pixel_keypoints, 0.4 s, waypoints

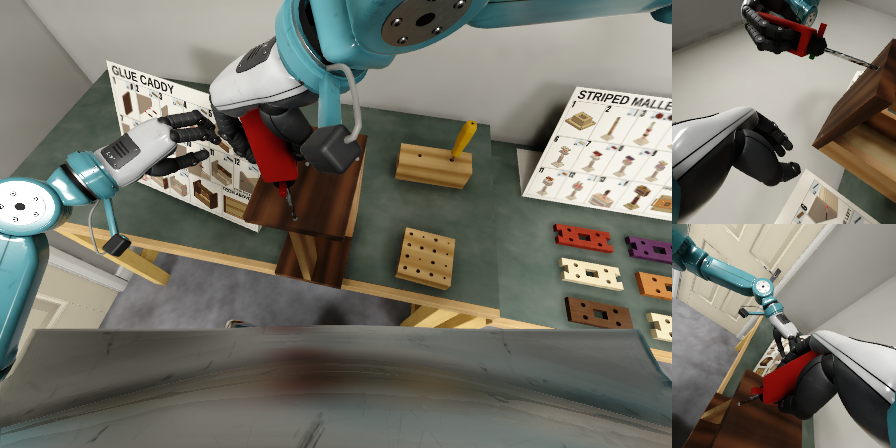R -71 -72 320, -1 42 91, -90 -39 17, 33, tips -4 24 121, 21 67 124, 6 76 125. L -207 -124 467, 42 -25 87, -62 62 48, 21, tips 15 -29 124, 21 -64 126, 4 -65 125. Base. Head 0 62. Camera 1479, 0 -47 -88

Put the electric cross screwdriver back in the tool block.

R407248514455411510425393507t523544482i499473489m498480493 L293385501365398504376366499t500501500i500500500m500500500 B500500500
